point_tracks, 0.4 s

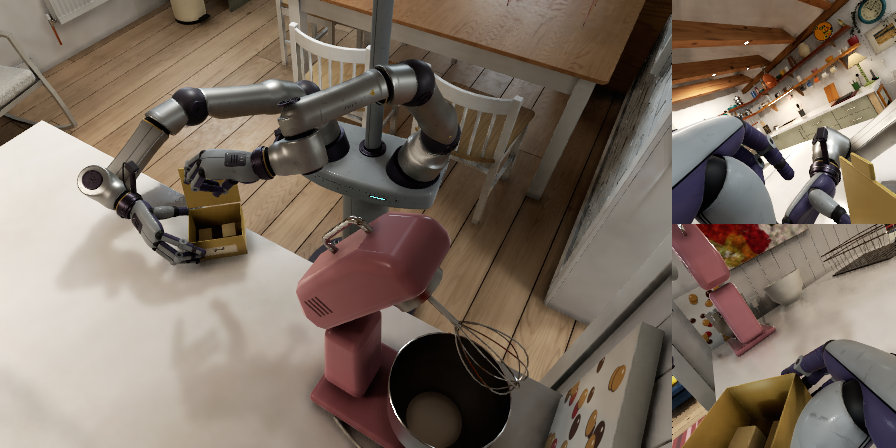R -316 20 1088, 89 14 44, 18 76 -62, 106, tips 16 -15 135, 29 116 137, 6 105 138, -17 106 134. L -280 -78 996, -57 47 67, 82 26 51, 23, tips 16 -20 137, 25 -82 139, 5 -36 99, -11 -31 88. Camera 902, 0 -63 -78
0: (141.8, 224.1, 1.035)
1: (197.5, 211.1, 1.127)
2: (197.5, 253.6, 1.049)
3: (0.016, -0.015, 0.135)
4: (0.029, 0.116, 0.137)
5: (0.006, 0.105, 0.138)
6: (-0.017, 0.106, 0.134)
10: (225.7, 153.2, 0.915)
11: (211.7, 188.7, 1.007)
12: (191.9, 182.6, 0.985)
13: (0.016, -0.020, 0.137)
14: (0.025, -0.082, 0.139)
15: (0.005, -0.036, 0.099)
16: (-0.011, -0.031, 0.088)

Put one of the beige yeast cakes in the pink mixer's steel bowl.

0: (141.9, 224.2, 1.035)
1: (197.6, 213.0, 1.123)
2: (197.7, 251.6, 1.053)
3: (0.018, -0.003, 0.138)
4: (0.028, 0.109, 0.139)
5: (0.005, 0.100, 0.138)
6: (-0.017, 0.105, 0.134)
10: (218.8, 163.3, 0.919)
11: (215.4, 201.9, 1.014)
12: (194.9, 199.8, 0.995)
13: (0.017, -0.020, 0.137)
14: (0.025, -0.082, 0.138)
15: (0.005, -0.036, 0.098)
16: (-0.011, -0.030, 0.088)
